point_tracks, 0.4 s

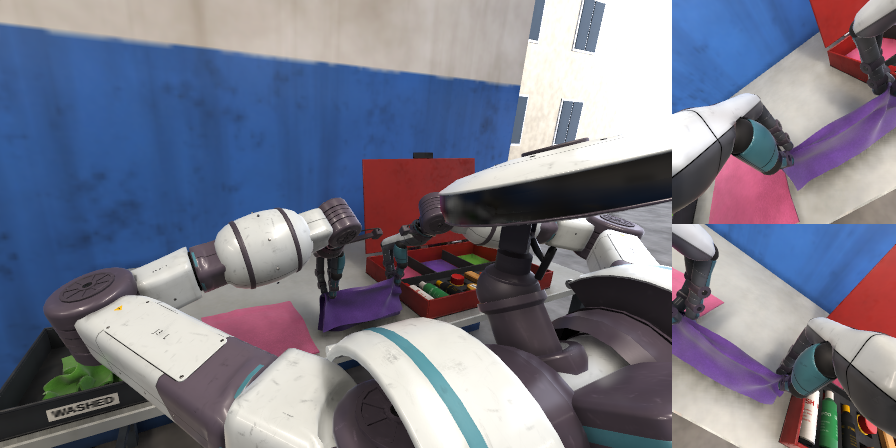R 169 159 955, -6 97 25, -47 -25 85, 0, tips 15 43 154, 27 62 154, 6 64 155. L -16 176 873, 0 96 28, 35 27 -90, 2, tips 22 -41 154, 31 -64 155, 6 -62 154. Base. Camera 1361, 2 -96 -28
0: (395.7, 237.9, 0.925)
1: (393.6, 277.4, 0.946)
2: (389.4, 274.8, 0.963)
3: (0.015, 0.043, 0.154)
4: (0.027, 0.062, 0.154)
5: (0.006, 0.064, 0.155)
10: (328.9, 246.1, 0.839)
11: (330.4, 288.9, 0.864)
12: (327.8, 285.4, 0.883)
13: (0.022, -0.041, 0.154)
14: (0.031, -0.064, 0.155)
15: (0.006, -0.062, 0.154)
base: (0.000, 0.000, 0.000)

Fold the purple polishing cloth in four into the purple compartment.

0: (387.7, 239.6, 0.964)
1: (386.3, 277.7, 0.984)
2: (382.4, 275.3, 1.001)
3: (0.024, 0.074, 0.142)
4: (0.028, 0.044, 0.146)
5: (0.007, 0.054, 0.150)
10: (323.1, 247.7, 0.879)
11: (325.0, 288.8, 0.901)
12: (322.8, 285.8, 0.919)
13: (0.023, -0.060, 0.148)
14: (0.029, -0.052, 0.150)
15: (0.006, -0.057, 0.152)
